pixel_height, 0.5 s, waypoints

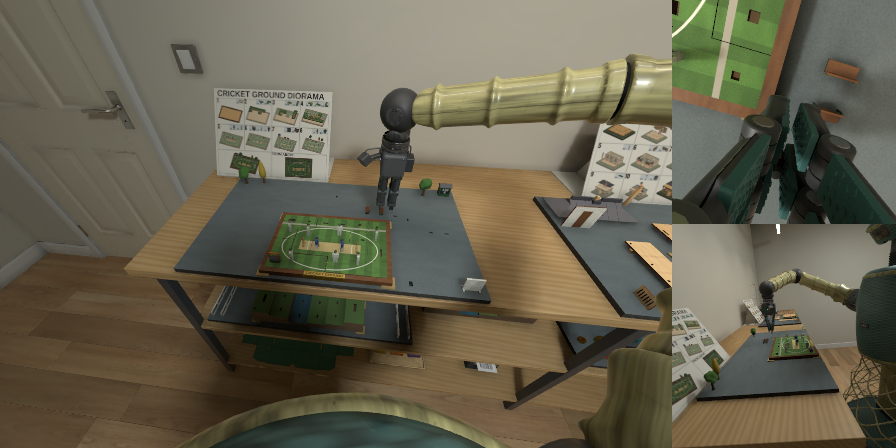R 137 416 566, 0 100 0, 13 0 99, 6. Base. Head -7 42. Camera 511, 0 67 74, 100 0 0

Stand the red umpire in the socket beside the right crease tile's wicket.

R360212114500500500494 B500500500 E500500
